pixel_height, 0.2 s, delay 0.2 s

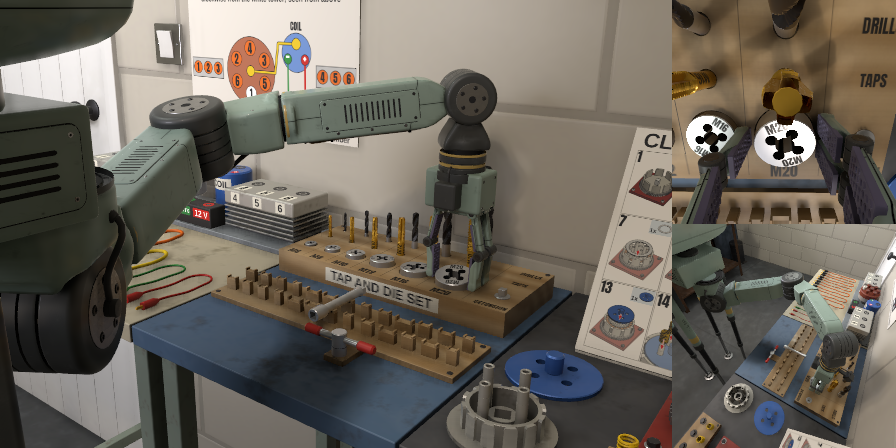R 173 360 929, 0 100 0, 79 0 -61, 60. Base. Camera 416, 0 30 95, 100 -1 0

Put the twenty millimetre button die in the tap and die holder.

R438250086497500502460 B500500500
